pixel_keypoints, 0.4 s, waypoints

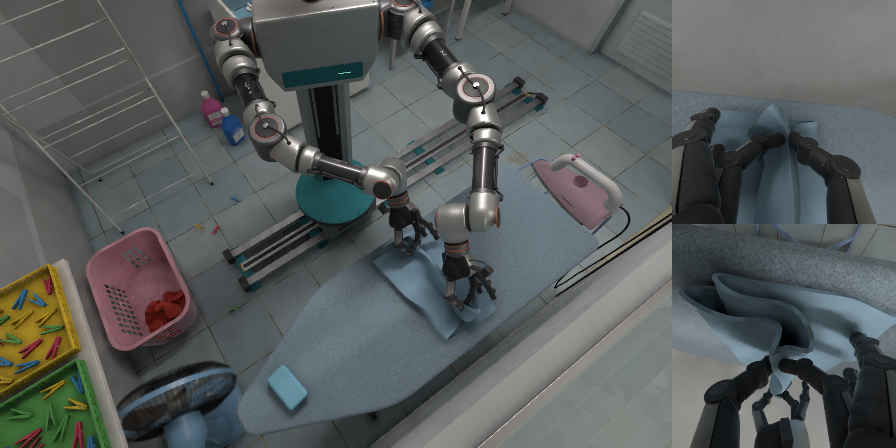R 222 69 1063, 34 86 39, 73 -50 46, 0, tips 0 -16 144, 23 79 144, 0 1 139, -23 78 145. L 333 206 960, 22 93 29, -88 32 -37, 1, tips 0 12 143, 23 -78 145, 0 -6 141, -23 -78 145. Base. Camera 1913, -7 -47 -88

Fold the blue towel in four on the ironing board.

R565475487574533487579528487t500529484i500499500m500473483r500501500 L621554500624618501628615498t500473485i500500499m500531480r500500500 B500500500
